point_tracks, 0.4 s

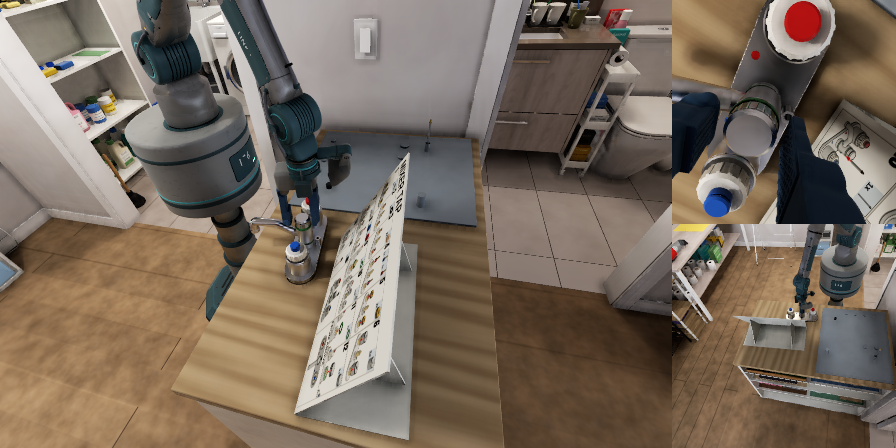R -56 -14 757, 8 71 70, 100 -6 -5, 47. Base. Camera 615, -8 -71 -70
0: (303.7, 175.7, 0.674)
1: (297.0, 218.0, 0.759)
2: (325.5, 216.3, 0.756)
base: (0.000, 0.000, 0.000)

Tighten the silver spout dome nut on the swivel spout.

0: (302.9, 173.7, 0.678)
1: (297.1, 218.8, 0.757)
2: (324.5, 211.3, 0.768)
